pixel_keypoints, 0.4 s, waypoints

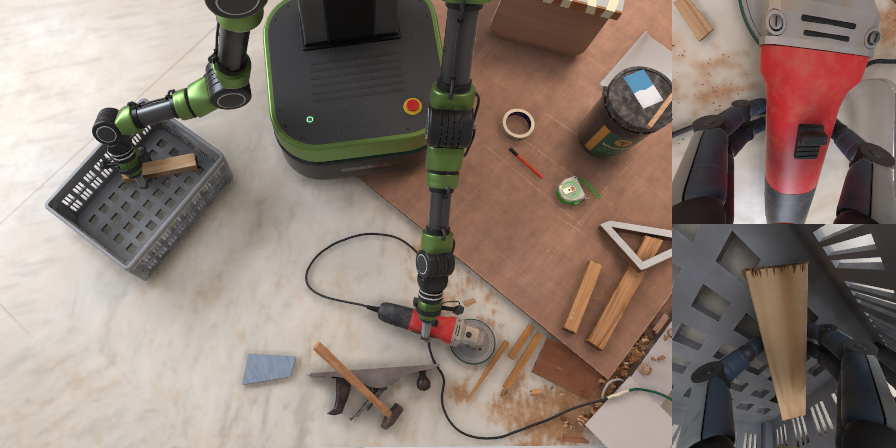R -556 -157 1721, 5 11 99, -20 -97 12, 36, tips 0 -27 145, 12 25 146, -12 26 146. L 260 267 1597, 17 50 85, -31 85 -44, 56, tips 0 49 145, 12 -26 147, -12 -23 147. Camera 1648, 1 -28 -96

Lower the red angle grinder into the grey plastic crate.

R295405500313436500309402501t500490500i500509500m500509500 L587609506587646509592619503t500477498i500522493m500521493
